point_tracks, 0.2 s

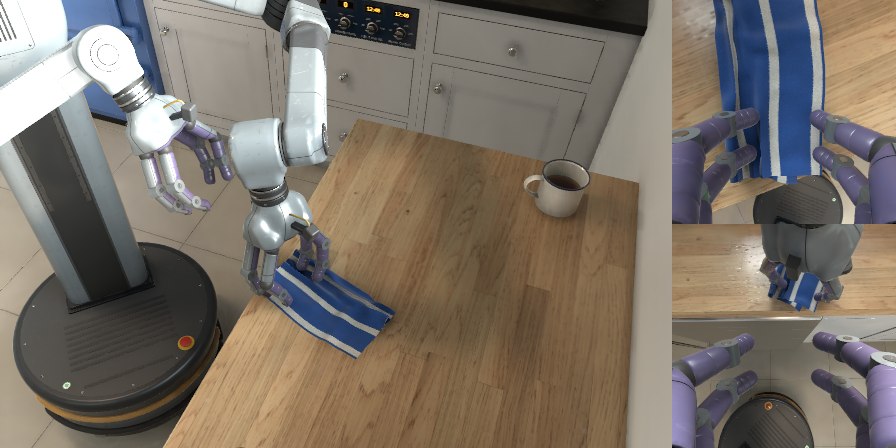R -223 -60 1028, 46 73 51, -35 68 -65, 60, tips 22 -39 176, 22 40 176, -22 40 176, -22 -40 176. L -74 97 1042, 15 79 60, -70 51 -50, 52, tips 22 35 176, 22 -36 176, -22 -40 176, -22 43 177. Camera 1757, 0 -69 -73
0: (161.5, 131.3, 0.966)
1: (215.3, 173.4, 1.053)
2: (192.3, 203.2, 1.002)
3: (0.022, -0.039, 0.176)
4: (0.022, 0.040, 0.176)
5: (-0.022, 0.040, 0.176)
6: (-0.022, -0.040, 0.176)
10: (277.4, 224.5, 0.971)
11: (276.6, 291.0, 1.024)
12: (307.0, 267.7, 1.060)
13: (0.022, 0.035, 0.176)
14: (0.022, -0.036, 0.176)
15: (-0.022, -0.040, 0.176)
16: (-0.022, 0.043, 0.177)

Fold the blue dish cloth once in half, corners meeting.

0: (162.1, 131.6, 0.966)
1: (215.8, 173.6, 1.053)
2: (192.8, 203.6, 1.002)
10: (278.0, 225.5, 0.973)
11: (277.5, 291.4, 1.027)
12: (307.2, 268.7, 1.062)
13: (0.022, 0.034, 0.176)
14: (0.022, -0.035, 0.176)
15: (-0.022, -0.037, 0.176)
16: (-0.022, 0.039, 0.176)
